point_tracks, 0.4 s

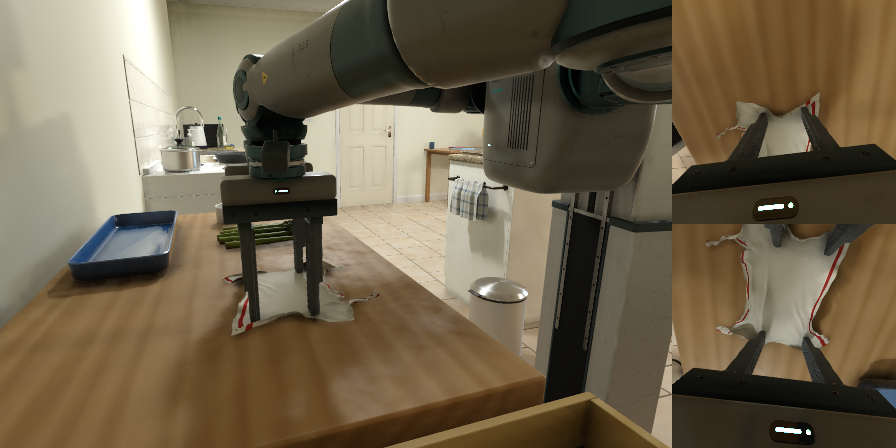R -100 69 643, 2 97 23, -96 8 -26, 68. L -65 105 500, 1 97 25, -96 8 -27, 62. Base. Camera 235, -2 -97 -24
0: (269.1, 192.4, 0.615)
1: (300.1, 263.0, 0.654)
2: (245.7, 268.8, 0.632)
10: (278.9, 213.2, 0.470)
11: (250.3, 310.9, 0.489)
12: (315.5, 301.9, 0.511)
base: (0.000, 0.000, 0.000)

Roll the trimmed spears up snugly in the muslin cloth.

0: (269.5, 195.5, 0.617)
1: (299.3, 265.5, 0.657)
2: (247.0, 271.3, 0.635)
10: (279.3, 216.8, 0.470)
11: (250.3, 314.7, 0.487)
12: (315.9, 305.7, 0.509)
